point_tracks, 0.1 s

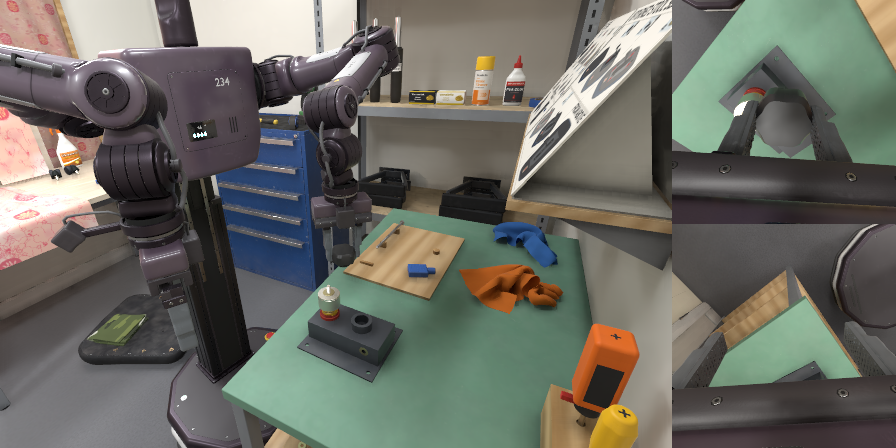R -217 124 481, 4 90 44, -50 -36 79, 110. L 14 58 711, 4 90 44, 98 -13 17, 46. Camera 534, -4 -90 -44
0: (157.5, 236.3, 0.429)
1: (187.4, 341.3, 0.430)
2: (173.9, 288.0, 0.532)
10: (339.9, 197.4, 0.658)
11: (357.2, 249.0, 0.717)
12: (326.1, 253.5, 0.705)

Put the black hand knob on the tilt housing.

0: (157.5, 236.4, 0.428)
1: (187.3, 341.4, 0.430)
2: (173.8, 288.1, 0.532)
10: (328.4, 205.5, 0.631)
11: (344.7, 258.7, 0.690)
12: (317.3, 263.6, 0.677)
